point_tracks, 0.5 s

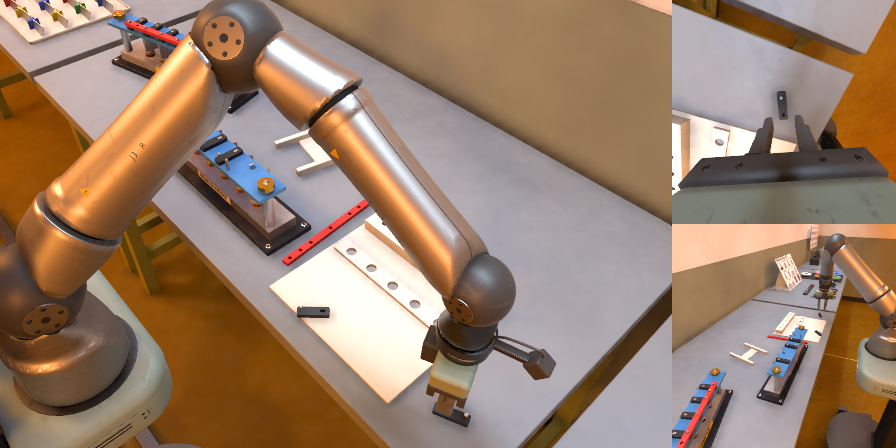R 151 224 785, 1 69 72, -42 65 -63, 30. Camera 782, -1 -70 -72
0: (462.4, 342.3, 0.699)
1: (454.6, 376.5, 0.801)
2: (443.2, 408.1, 0.769)

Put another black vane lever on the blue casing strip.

0: (460.0, 347.9, 0.708)
1: (452.8, 380.9, 0.810)
2: (441.6, 412.4, 0.779)
